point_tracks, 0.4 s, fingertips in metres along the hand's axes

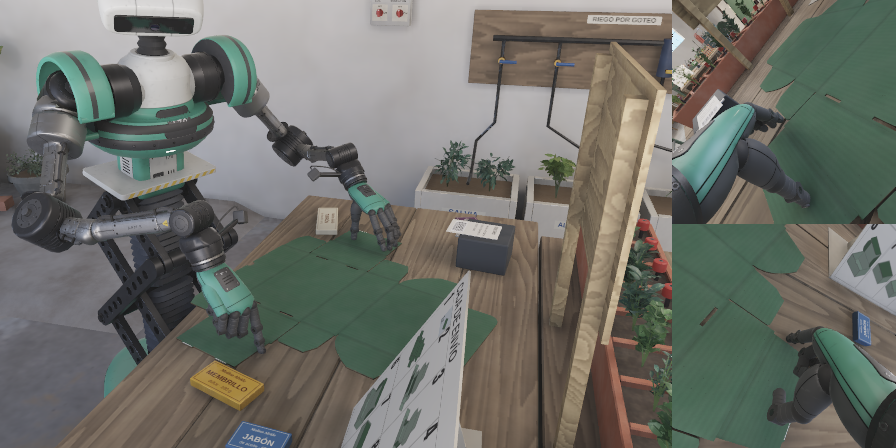R -188 194 1045, -19 83 52, 79 45 -43, 46, tips 16 17 106, 23 114 121, 6 44 74, -10 41 66, -22 39 59. L 80 40 1395, 8 95 29, -60 -19 78, 96, tips 15 13 123, 21 -106 124, 4 -106 125, -13 -107 122, -28 -104 102. Base. Camera 1406, 0 -91 -41
0: (237.4, 278.4, 0.982)
1: (218.0, 320.9, 1.059)
2: (244.1, 340.1, 1.030)
3 thumb: (0.016, 0.017, 0.106)
4 index: (0.023, 0.114, 0.121)
5 middle: (0.006, 0.044, 0.074)
6 ring: (-0.010, 0.041, 0.066)
7 little: (-0.022, 0.039, 0.059)
10: (365.2, 191.3, 1.360)
11: (353.3, 234.7, 1.440)
12: (384.5, 244.8, 1.350)
13 thumb: (0.015, 0.013, 0.123)
14 index: (0.021, -0.106, 0.124)
15 middle: (0.004, -0.106, 0.125)
16 ring: (-0.013, -0.107, 0.122)
17 little: (-0.028, -0.104, 0.102)
base: (0.000, 0.000, 0.000)

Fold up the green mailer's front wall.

0: (229.9, 276.6, 0.988)
1: (213.0, 319.2, 1.065)
2: (235.2, 336.9, 1.038)
3 thumb: (0.016, 0.017, 0.107)
4 index: (0.019, 0.099, 0.127)
7 little: (-0.021, 0.039, 0.059)
10: (365.2, 191.5, 1.361)
11: (353.4, 235.0, 1.440)
12: (384.5, 244.9, 1.350)
13 thumb: (0.015, 0.012, 0.123)
base: (0.000, 0.000, -0.001)
